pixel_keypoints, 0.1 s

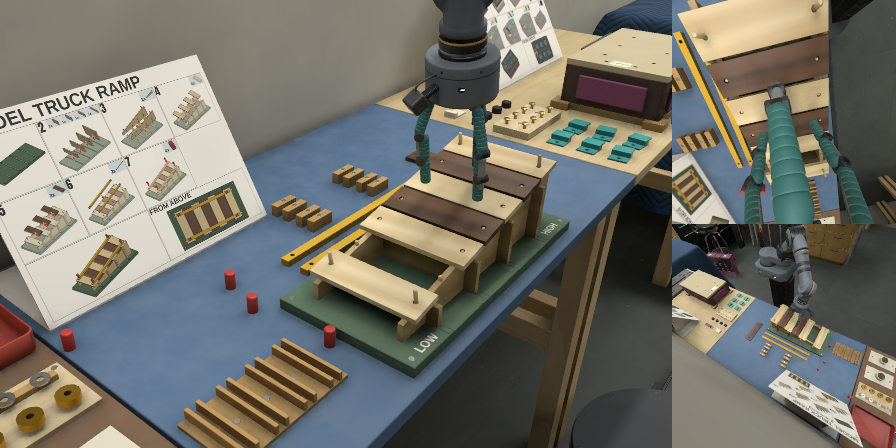R 187 -72 1020, 9 79 60, 98 2 -18, 87. Base. Camera 572, 0 -87 -50

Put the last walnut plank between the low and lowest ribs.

R625294543591399538657400540 B500500500
